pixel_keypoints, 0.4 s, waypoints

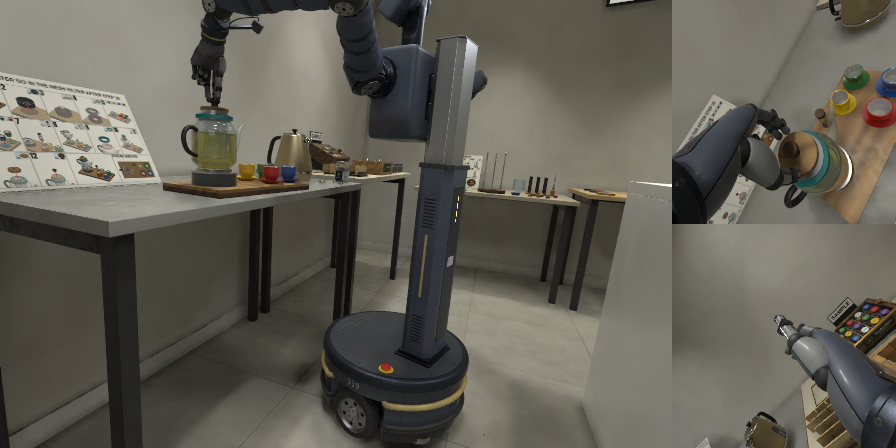R 324 -583 1869, -86 -4 -51, -45 -41 79, 0, tips 64 96 80, 23 80 105, 5 84 111, -13 79 106, -32 68 91. L -324 -342 986, -6 98 19, 51 20 -84, 49, tips 15 -14 124, 24 -78 125, 7 -78 126, -10 -41 65, -21 -39 59. Base. Camera 931, 7 -98 -19

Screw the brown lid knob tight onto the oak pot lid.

R580334500t500500500i500500500m500500500r500499500l500500500 L379236499388308518370308482t500500500i500500500m500500500r500500501l500500500
